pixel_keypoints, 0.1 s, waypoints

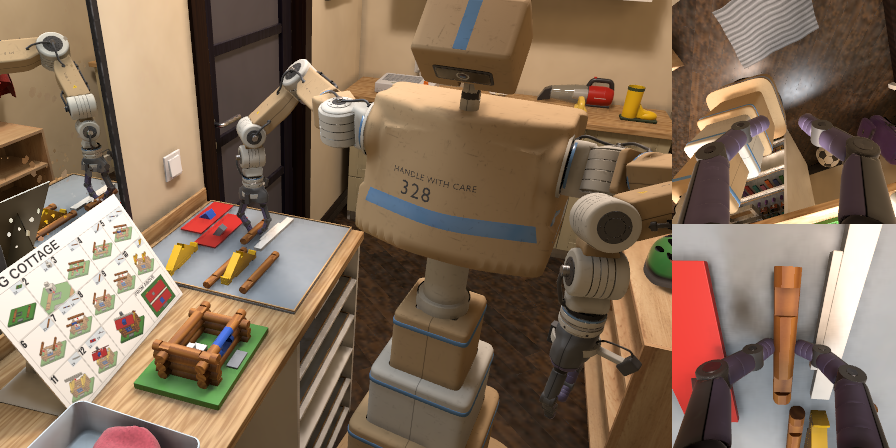R -244 15 1663, -3 88 48, 93 20 -31, 16, tips 0 -16 145, 0 16 146. L 340 273 849, -3 88 48, -68 33 -65, 29, tips 0 23 146, 0 -22 147. Base. Camera 841, 3 -88 -48

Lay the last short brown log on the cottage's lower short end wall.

R416445495415498494422500497t500513495i500480492 L736672500712774502725751498t500500500i500500500 B500500500
